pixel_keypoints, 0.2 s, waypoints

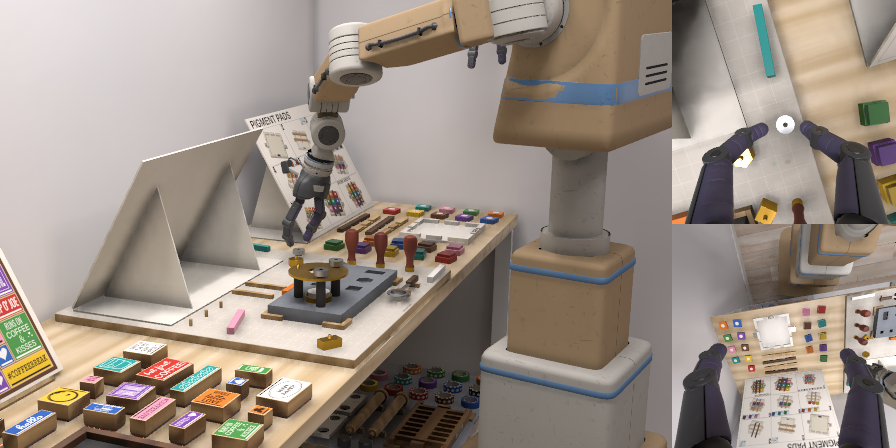R 317 -344 2045, -1 97 23, -56 19 -81, 126, tips 0 -74 146, 0 74 147. L -74 27 1973, -24 89 39, 60 -18 78, 36, tips 0 26 147, 0 -26 147. Base. Camera 540, 1 -97 -23

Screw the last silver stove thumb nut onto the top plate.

R652166500664251500634257500 L477446502472521503453530501i500499499 B500500500
